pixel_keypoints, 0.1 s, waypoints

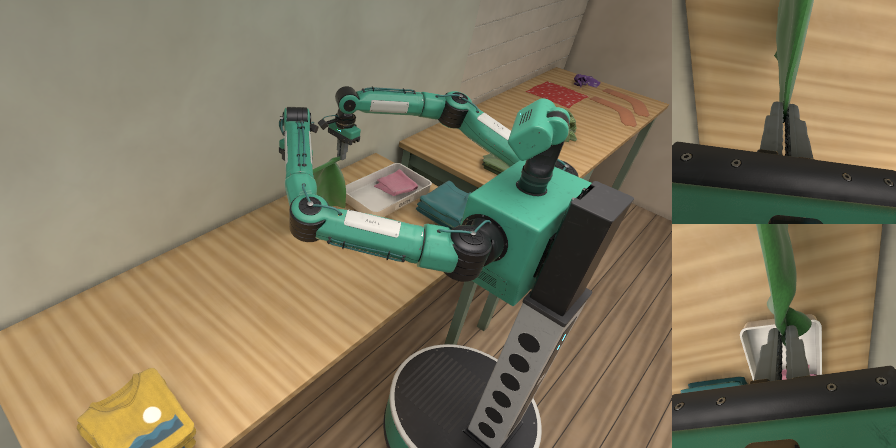R 20 -241 1711, -8 77 63, -70 -50 51, 6. L -134 -154 1589, -8 77 64, 70 50 -51, 4. Base. Camera 1946, 6 -78 -62

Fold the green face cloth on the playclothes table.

R513376497511422498508419495 L464410492465459493462456490 B500500500
